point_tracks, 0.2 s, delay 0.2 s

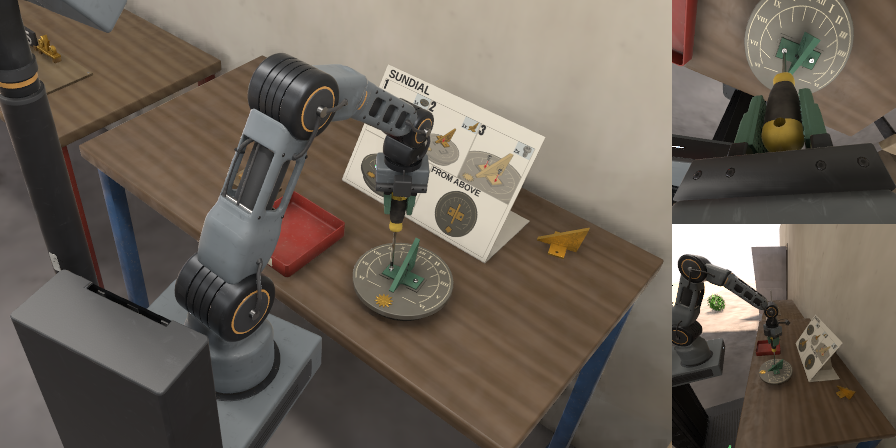R 120 -39 1414, -3 74 67, 100 4 0, 31. Base. Camera 1982, 3 -74 -67
0: (402.9, 153.0, 1.333)
1: (384.0, 202.4, 1.414)
2: (410.6, 203.4, 1.413)
base: (0.000, 0.000, 0.000)

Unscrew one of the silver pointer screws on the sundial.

0: (405.0, 153.6, 1.332)
1: (395.8, 200.5, 1.419)
2: (402.2, 206.6, 1.407)
